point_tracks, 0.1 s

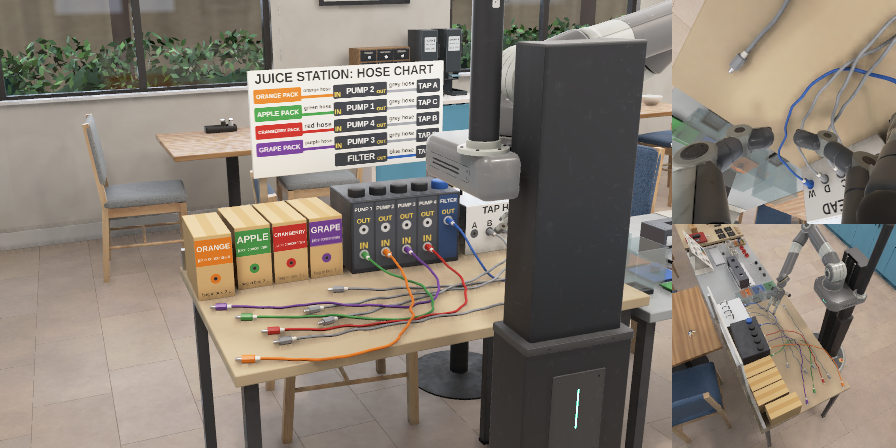R 549 22 1880, 13 87 47, -90 -9 42, 22, tips 0 -24 158, 30 125 157, 0 21 160, -30 125 157. Base. Camera 1508, -2 -96 -29
0: (548.9, 189.8, 1.824)
1: (556.8, 232.4, 1.871)
2: (540.3, 230.8, 1.889)
3: (0.000, -0.024, 0.158)
4: (0.030, 0.125, 0.157)
5: (0.000, 0.021, 0.160)
6: (-0.030, 0.125, 0.157)
base: (0.000, 0.000, 0.000)

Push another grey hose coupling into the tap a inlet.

0: (555.7, 195.8, 1.803)
1: (563.4, 238.8, 1.850)
2: (547.2, 236.1, 1.872)
4: (0.030, 0.125, 0.156)
5: (0.000, 0.021, 0.159)
6: (-0.030, 0.125, 0.156)
